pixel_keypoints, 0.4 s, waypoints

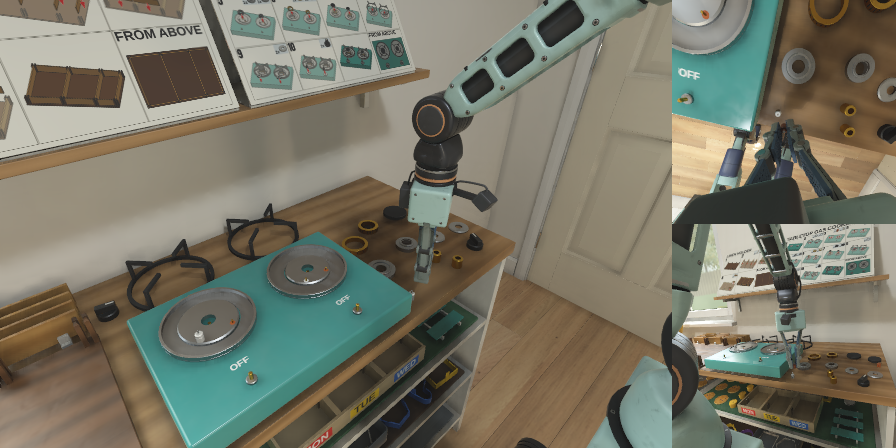R 158 82 689, 2 85 53, 34 -51 79, 11. Base. Camera 1291, -2 -85 -53

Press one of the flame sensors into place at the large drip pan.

R581471476573564484576554472 B500500500
